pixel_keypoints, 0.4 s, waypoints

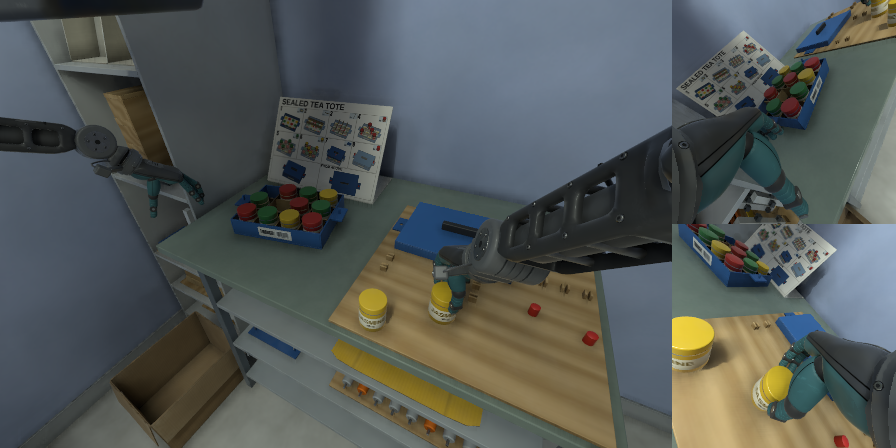R 212 131 583, 5 81 59, 0 -59 81, 55, tips 15 12 124, 24 81 126, 6 81 125, -10 40 66. L -418 -46 807, 4 81 59, -86 33 -38, 96, tips 15 12 123, 21 -106 124, 4 -106 125, -13 -107 122. Base. Camera 532, -5 -81 -59

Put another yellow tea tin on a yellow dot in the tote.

R621528500614617515605585486t501513498i499491499m500492498r500500497 B500500500
